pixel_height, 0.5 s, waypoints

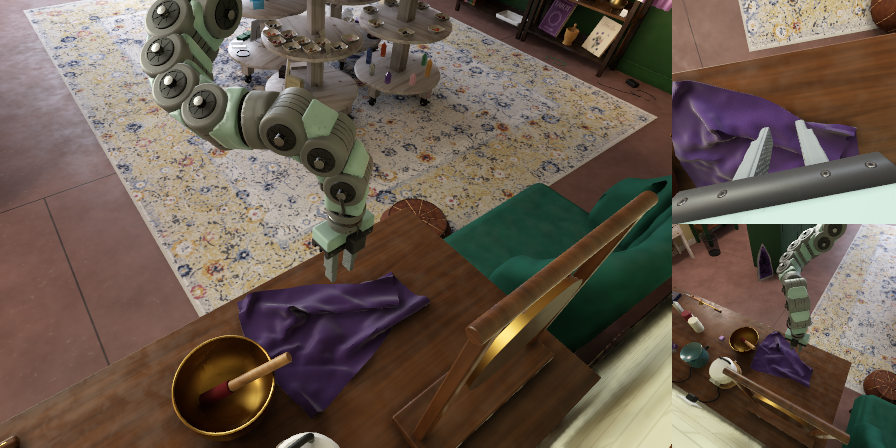R 41 694 513, 0 100 0, 77 0 64, 34. Base. Camera 775, 4 74 68, 100 -5 0

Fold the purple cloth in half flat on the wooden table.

R384266071499469499500
